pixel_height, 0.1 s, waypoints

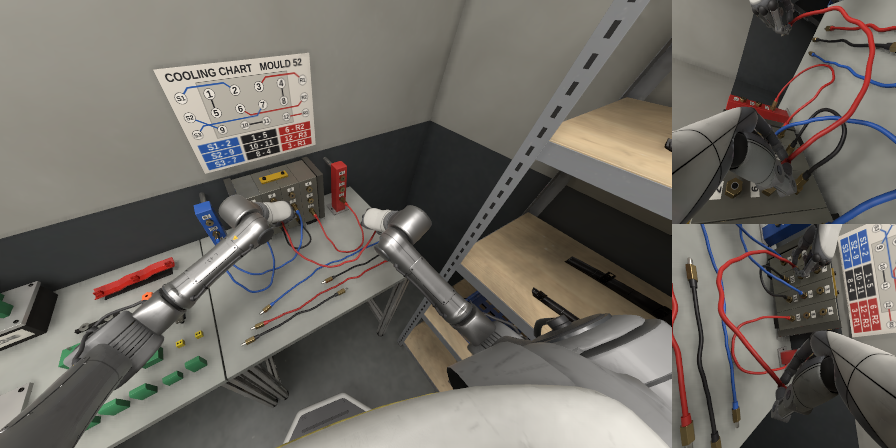R 142 573 522, 29 81 51, -86 0 50, 0, tips 18 39 122, 19 61 124, 7 48 69, -11 45 62. L -191 580 555, -21 87 46, -87 6 -50, 0, tips 18 -40 123, 19 -61 124, 7 -49 68, -11 -46 61. Base. Camera 714, 0 73 69, 100 0 0

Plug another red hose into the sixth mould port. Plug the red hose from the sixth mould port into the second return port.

R360217120503462503500t501508497i502492496m500500499r500501499 L282222133t501493498i501507497m500501501r500500500 B500500500
